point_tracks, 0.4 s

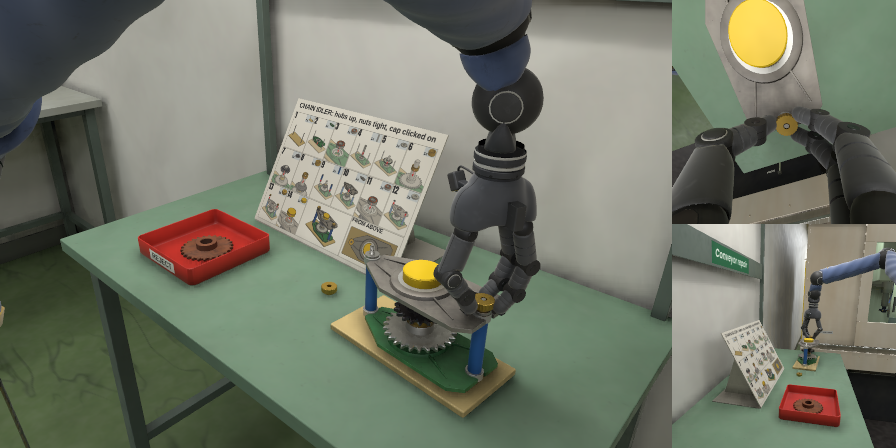R 194 98 733, 1 90 44, 93 -17 34, 17, tips 0 -20 175, 15 19 177, -15 20 178. Base. Camera 562, 0 -90 -44
0: (491.2, 214.8, 0.681)
1: (468.9, 299.5, 0.727)
2: (492.4, 293.4, 0.740)
3: (0.000, -0.020, 0.175)
4: (0.015, 0.019, 0.177)
5: (-0.015, 0.020, 0.178)
base: (0.000, 0.000, 0.000)

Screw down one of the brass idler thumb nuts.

0: (491.4, 214.4, 0.681)
1: (472.4, 296.1, 0.733)
2: (489.4, 296.3, 0.733)
3: (0.000, -0.002, 0.168)
4: (0.015, 0.005, 0.172)
5: (-0.015, 0.004, 0.172)
base: (0.000, 0.000, -0.001)
